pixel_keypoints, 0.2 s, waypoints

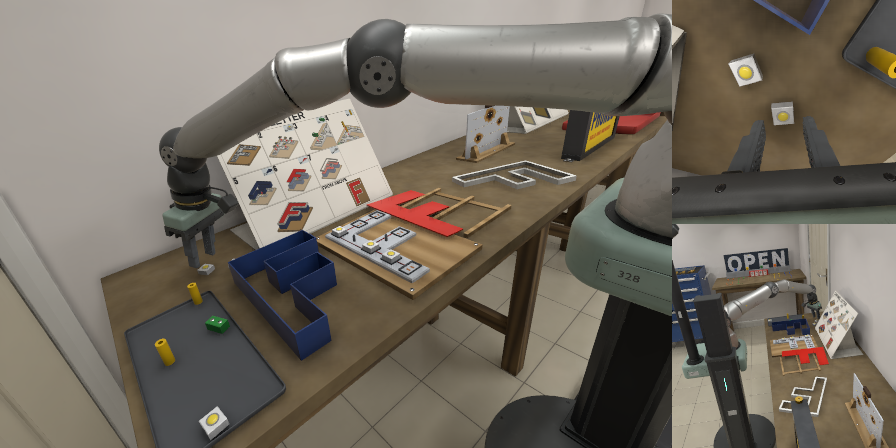R -278 64 680, -7 86 51, -34 46 -82, 38. Camera 1148, -12 -89 -44

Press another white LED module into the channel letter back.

R358472505376537504357559505
